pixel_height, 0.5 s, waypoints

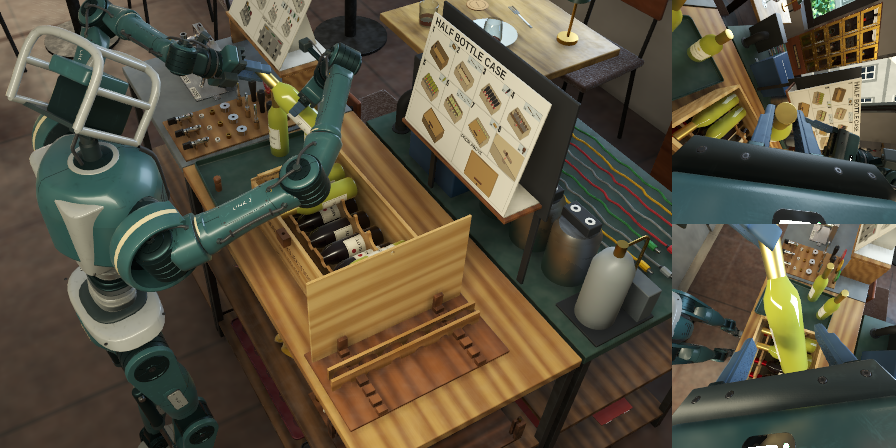R -77 1030 1414, -43 79 44, 52 -18 83, 82. L -182 1002 1480, 80 45 39, 57 -77 -27, 26. Base. Camera 1483, 0 72 70, 100 0 0

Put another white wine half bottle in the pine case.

R303094461503504502500 L261071483499500497490 B500500500
